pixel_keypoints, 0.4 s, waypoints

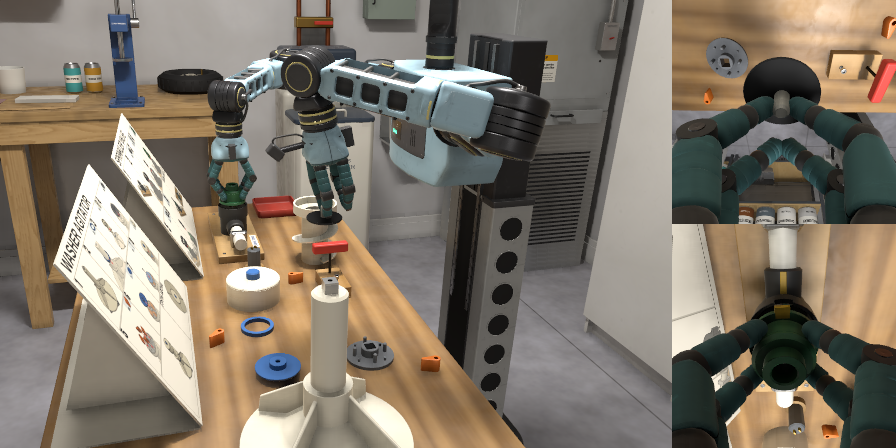R -241 -74 1407, -1 93 37, 96 -9 26, 24, tips 20 -19 130, 19 21 130, -19 22 131, -19 -21 131. L -1 -33 1005, 18 89 41, -27 -36 89, 7, tips 19 10 130, 19 -14 131, -19 -7 130, -19 4 130. Base. Camera 568, 2 -93 -37

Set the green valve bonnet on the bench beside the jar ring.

R393368497390444499402443496t499517494i501473488m501471487r501528487 L485366500497466497499472503t500495498i500510496m500509496r500492496 B500500500
